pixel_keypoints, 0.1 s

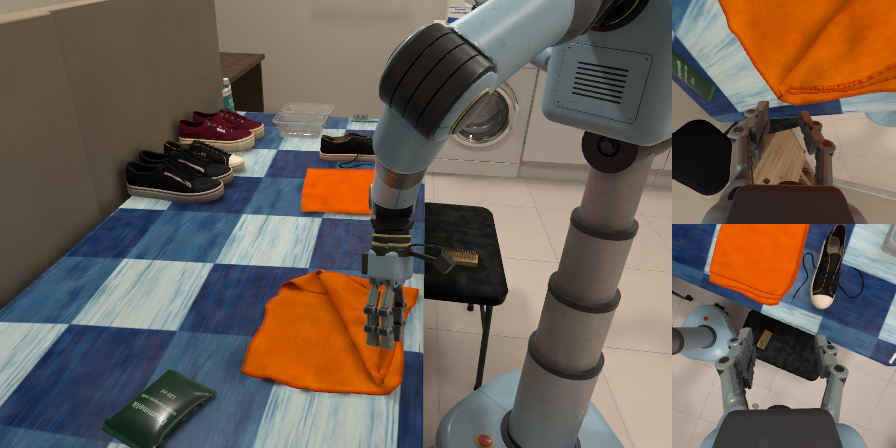R 324 -432 1490, -43 83 36, -27 -50 82, 75. L 85 187 836, -3 100 4, 58 -1 81, 40. Camera 1391, 1 -87 -49

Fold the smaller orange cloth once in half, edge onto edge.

R631218500 L553550516557650524545664520
